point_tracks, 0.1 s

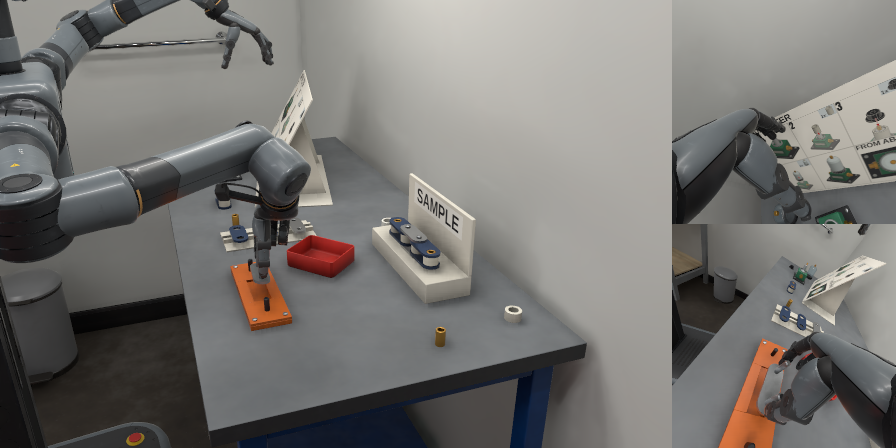R -128 64 1075, -9 94 33, -10 -34 94, 36, tips 18 10 124, 27 82 125, 6 45 63, -14 43 56. L -231 -422 1571, 3 91 40, -91 19 -37, 96, tips 17 13 122, 29 -106 123, 6 -107 125, -18 -107 121. Base. Camera 560, -2 -92 -40
0: (266.9, 194.7, 1.035)
1: (263.1, 265.5, 1.049)
2: (263.3, 252.9, 1.101)
3: (0.018, 0.010, 0.124)
4: (0.027, 0.082, 0.125)
5: (0.006, 0.045, 0.063)
6: (-0.014, 0.043, 0.056)
10: (242.0, 12.1, 1.523)
11: (224.5, 62.9, 1.550)
12: (267.4, 58.7, 1.593)
13: (0.017, 0.013, 0.122)
14: (0.029, -0.106, 0.123)
15: (0.006, -0.107, 0.125)
16: (-0.018, -0.107, 0.121)
base: (0.000, 0.000, 0.000)

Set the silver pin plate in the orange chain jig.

0: (264.9, 204.5, 1.047)
1: (261.6, 272.8, 1.066)
2: (260.5, 263.6, 1.105)
3: (0.019, 0.021, 0.123)
4: (0.026, 0.071, 0.124)
5: (0.006, 0.045, 0.064)
6: (-0.013, 0.043, 0.056)
10: (242.0, 12.0, 1.523)
11: (224.5, 62.8, 1.550)
12: (267.5, 58.6, 1.593)
